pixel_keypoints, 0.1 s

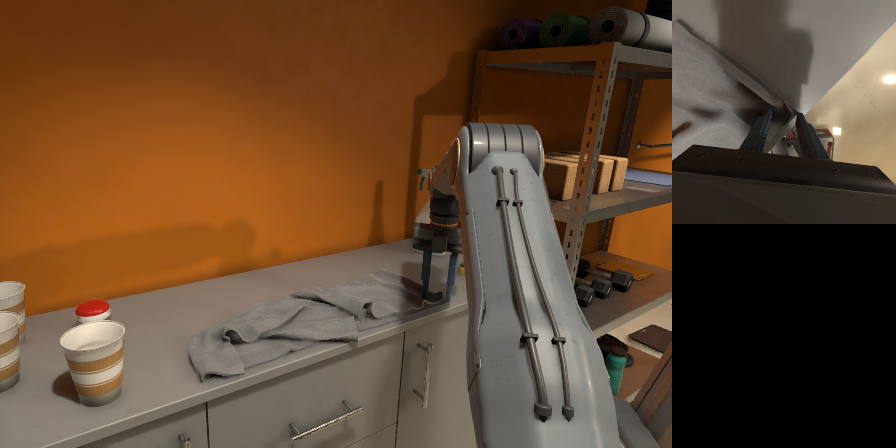R 245 169 1094, -3 96 28, 92 14 -38, 45. Camera 1349, 3 -96 -28

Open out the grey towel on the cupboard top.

R604535501584600502613609500
